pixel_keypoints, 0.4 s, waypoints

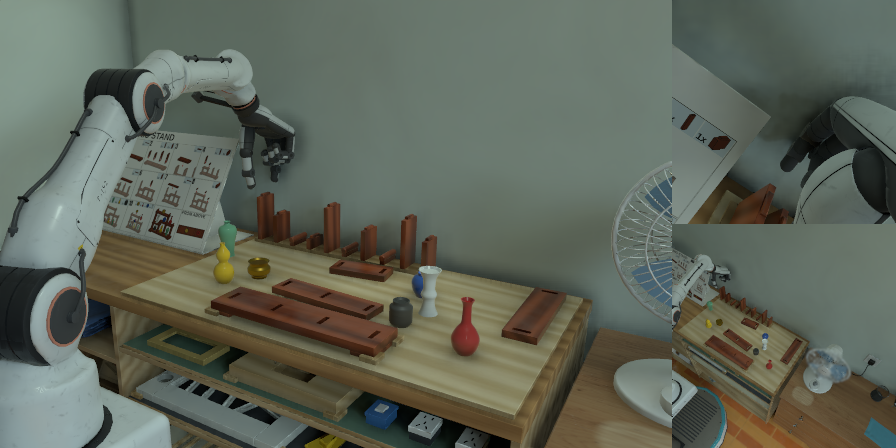R -182 -117 1498, 0 96 27, 53 -23 82, 45, tips 22 20 177, 22 111 178, 9 62 106, -14 57 94, -30 56 85. Base. Camera 475, 0 -96 -28

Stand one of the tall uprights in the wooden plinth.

R425360500420434503434428499t500500500i500501500m500500499r500500499l500500500 B501500501
